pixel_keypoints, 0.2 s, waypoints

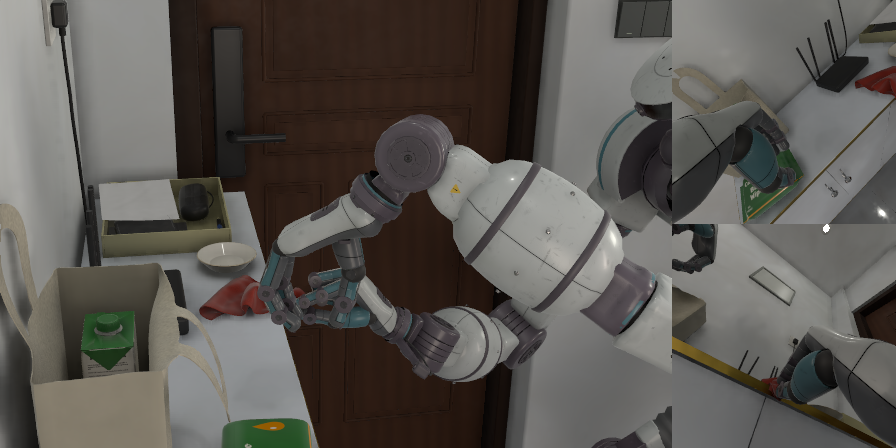R -62 136 1581, -99 14 -9, -10 -94 -32, 0, tips 19 45 155, 25 63 155, 9 54 86. L -26 111 1192, -1 93 37, 100 4 -7, 34, tips 21 -31 153, 30 -85 155, 6 -85 154. Camera 1679, 1 -93 -37

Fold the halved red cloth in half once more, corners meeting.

R532602499463631500461605498t502490499i497520501m500500507 L480500499501633499459629500t500500500i500499500m500500500
